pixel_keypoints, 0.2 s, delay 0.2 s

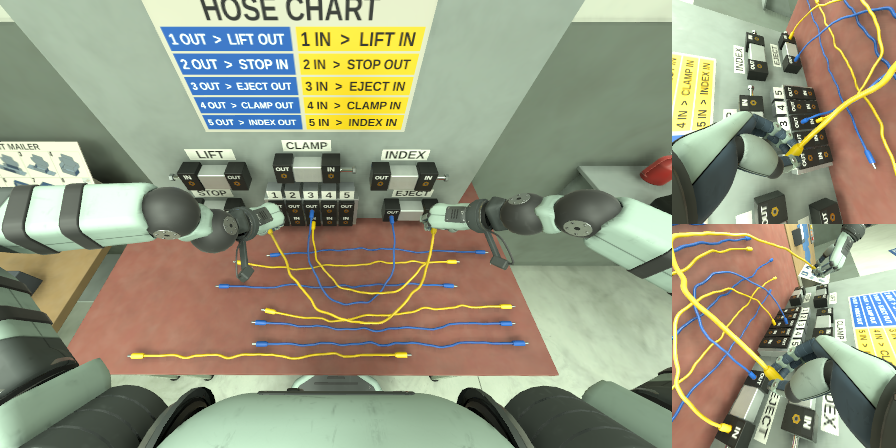R 239 6 589, 10 16 98, -97 -20 14, 8, tips 10 28 104, 20 48 106, 5 49 105, -8 36 46. L -161 8 581, -29 20 94, -79 50 -35, 8, tips 11 -27 105, 21 -47 105, 7 -48 105, -8 -37 47. Base. Head 0 54. Camera 1546, 0 -58 -81

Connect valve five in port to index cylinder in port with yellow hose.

R614487503600502503591499501t505523491i498487495m499490495r500500500 L438487512432507513439501508t504476491i497510496m498511494r500500500 B500500500
